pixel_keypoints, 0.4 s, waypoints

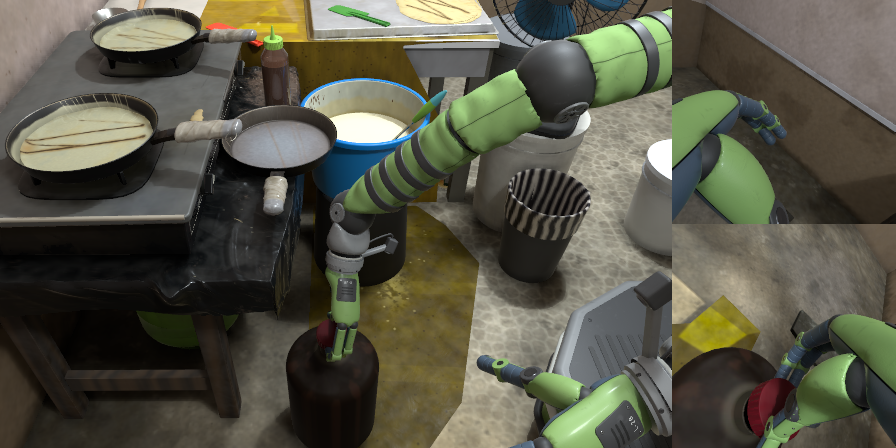R -5 202 1034, -24 61 76, 6 79 -61, 60, tips 15 4 146, 23 79 144, 6 79 144. L 118 179 516, -70 14 70, 54 -52 65, 118, tips 15 27 141, 23 -110 144, 6 -110 144. Camera 1164, 0 -74 -67

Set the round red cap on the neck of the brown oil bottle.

R513617508495641503497687512t501512502i499492499m500494499 L753801502649705501592863501
